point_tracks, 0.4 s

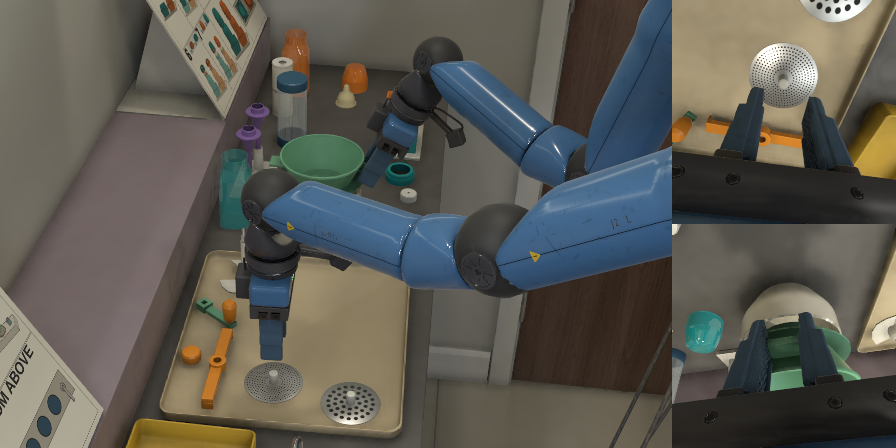R 53 -84 1738, -44 71 55, -9 57 -81, 27. L -83 153 1433, -2 82 57, -6 57 -82, 36. Base. Camera 1034, 3 -82 -58
0: (404.0, 113.5, 1.672)
1: (369.2, 163.0, 1.757)
2: (367.2, 178.6, 1.719)
10: (271.8, 266.4, 1.364)
11: (270.2, 352.7, 1.410)
12: (274.9, 324.8, 1.455)
base: (0.000, 0.000, 0.000)

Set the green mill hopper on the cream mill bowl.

0: (404.1, 119.5, 1.678)
1: (368.7, 172.9, 1.752)
2: (367.9, 179.6, 1.735)
10: (272.0, 266.4, 1.363)
11: (270.2, 352.7, 1.410)
12: (274.9, 324.8, 1.455)
